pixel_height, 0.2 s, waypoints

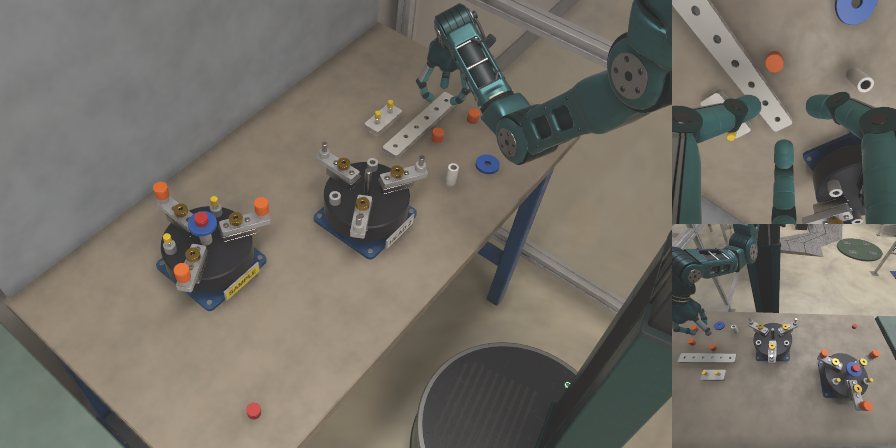R 249 1053 1165, 0 100 0, -20 0 -98, 44, tips 0 -31 152, 26 15 152, -26 15 152. Camera 1221, 1 80 60, 100 -1 0

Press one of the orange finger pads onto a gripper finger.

R445087165500497500501t500500500i500500500m499500500
